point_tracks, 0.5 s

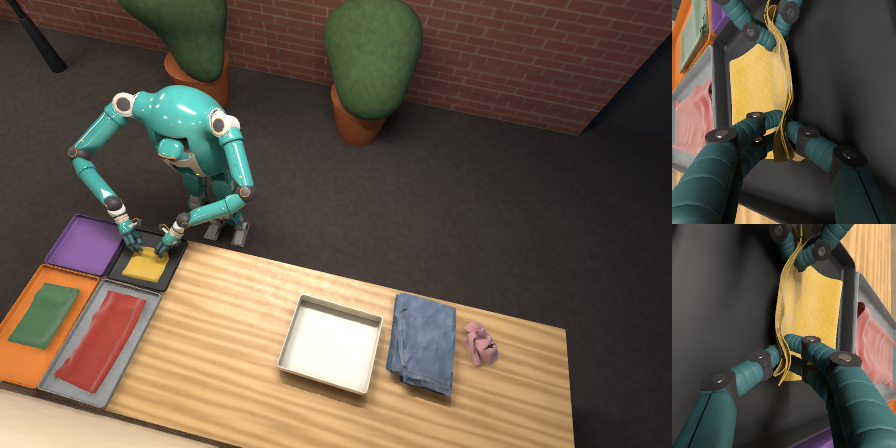R -942 116 1762, 33 89 32, 3 33 -94, 0, tips 0 -9 147, 12 7 148, -12 7 147. L -833 139 1753, -64 66 39, 29 -26 92, 0, tips 0 10 146, 12 -7 148, -12 -6 147. Base. Camera 2483, 5 -48 -87
0: (125.2, 225.1, 1.724)
1: (139.1, 246.5, 1.771)
2: (137.1, 248.2, 1.752)
3: (0.000, -0.009, 0.147)
4: (0.012, 0.007, 0.148)
5: (-0.012, 0.007, 0.147)
10: (172.0, 235.9, 1.706)
11: (161.6, 251.5, 1.762)
12: (158.5, 252.9, 1.743)
13: (0.000, 0.010, 0.146)
14: (0.012, -0.007, 0.148)
15: (-0.012, -0.006, 0.147)
base: (0.000, 0.000, 0.000)

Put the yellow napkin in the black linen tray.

0: (124.0, 225.9, 1.711)
1: (140.6, 245.1, 1.783)
2: (134.2, 250.8, 1.723)
3: (0.000, -0.032, 0.145)
4: (0.012, 0.030, 0.147)
5: (-0.012, 0.030, 0.146)
10: (170.1, 236.6, 1.695)
11: (163.6, 250.3, 1.774)
12: (153.6, 255.2, 1.716)
13: (0.000, 0.032, 0.145)
14: (0.012, -0.030, 0.147)
15: (-0.012, -0.030, 0.146)
